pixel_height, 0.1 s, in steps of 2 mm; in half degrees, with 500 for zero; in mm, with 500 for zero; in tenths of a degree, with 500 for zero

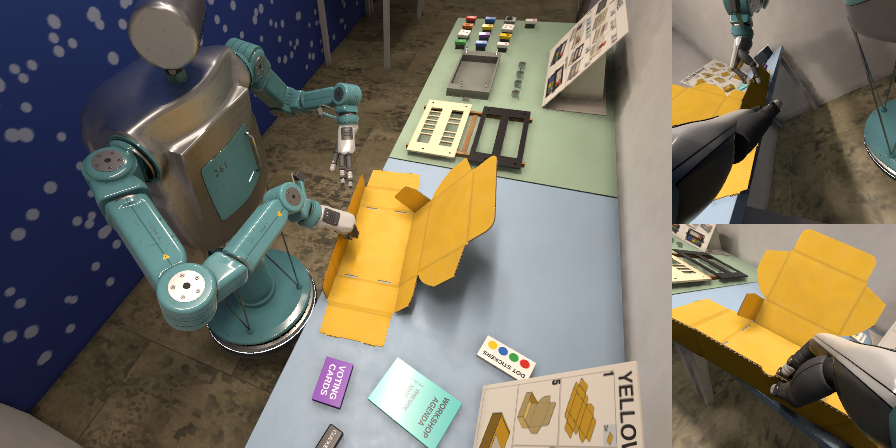R -63 754 629, 5 94 34, 96 4 -26, 0, tips 15 38 124, 21 49 125, 5 51 124. L -60 800 923, -6 100 -7, -4 7 100, 30, tips 56 -104 75, 26 -143 97, 5 -154 102. Base. Camera 1590, -8 75 65, 99 11 0

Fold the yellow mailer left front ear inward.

R343232415500500501500t504530485i497478488m500493496 L345168395500500500499t500500500i500500500m500500500 B500500500
